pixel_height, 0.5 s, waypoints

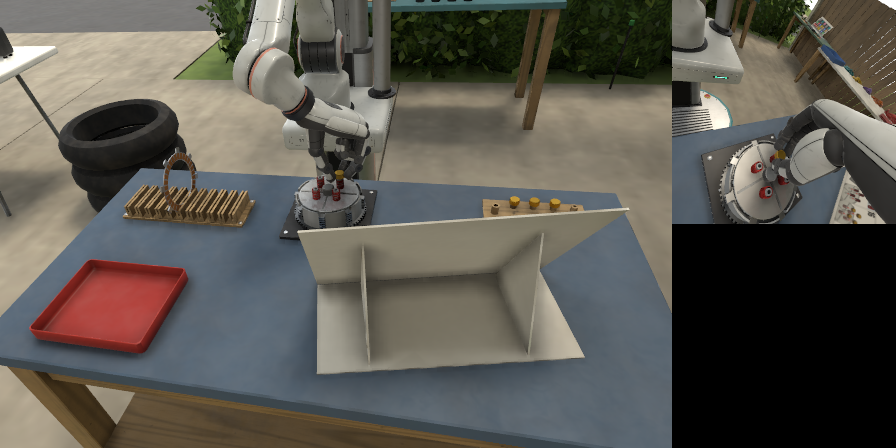R -31 529 818, 0 100 1, 88 -1 48, 14, tips 22 48 177, 34 84 177, 9 84 177, -14 61 79, -31 60 72. Base. Camera 636, -4 64 77, 100 7 0

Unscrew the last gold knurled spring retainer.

R338167113500534500501t500500499i500500500m500502500r500500500l501500500 B500500500
